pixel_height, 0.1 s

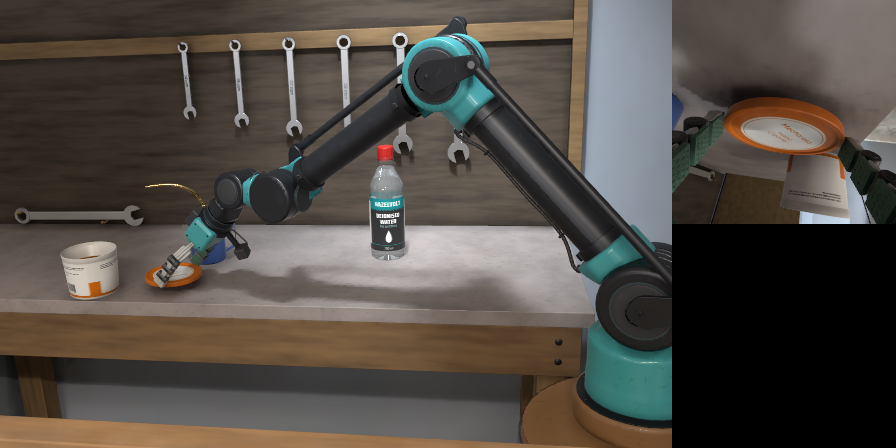R -355 549 1483, -60 75 28, -42 0 -91, 112. Camera 577, -1 30 95, 100 5 0

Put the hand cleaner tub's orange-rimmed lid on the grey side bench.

R177277016500500500490
